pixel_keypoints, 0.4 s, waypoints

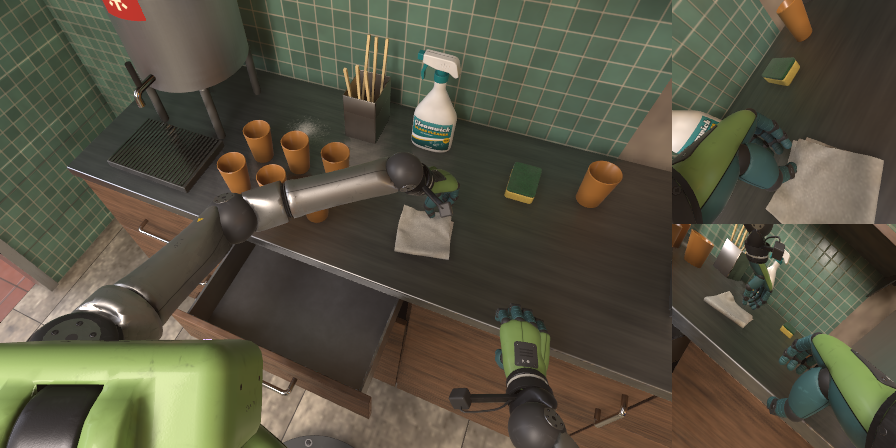R 303 204 809, 15 13 98, 14 -98 11, 49, tips 15 15 125, 22 79 125, 4 79 126, -13 79 122, -28 82 109. L 233 -33 1011, 7 55 83, -82 50 -27, 20, tips 15 -30 124, 21 -65 126, 4 -64 125, -13 -65 122, -27 -67 109. Camera 1771, -7 -56 -82

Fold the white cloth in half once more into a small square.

R680678500662691500665639500t500500500i500500500m500500500r500500500l500499500 L609425506592480507610472502t500503500i500497500m500497500r500497500l500497500
